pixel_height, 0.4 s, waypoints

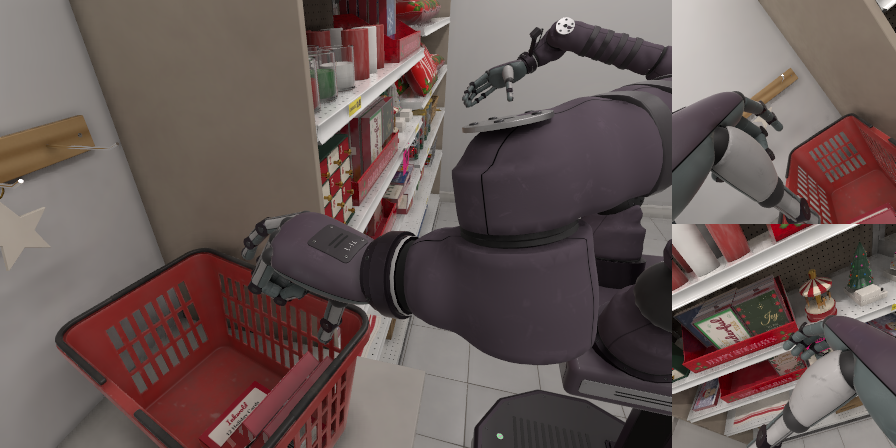R 428 252 1152, -54 57 -62, -71 9 70, 114, tips 15 -24 137, 21 109 141, 4 109 141, -13 110 136, -28 111 118. L -73 260 324, -51 78 35, 64 62 -44, 73, tips 15 19 139, 15 -104 141, 7 -35 80, -9 -32 70, -22 -32 63. Camera 694, -4 49 87, 100 8 0

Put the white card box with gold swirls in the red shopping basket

R487097442 L316286457506500507508t500506498i500495500m500499499r500500499l500500500
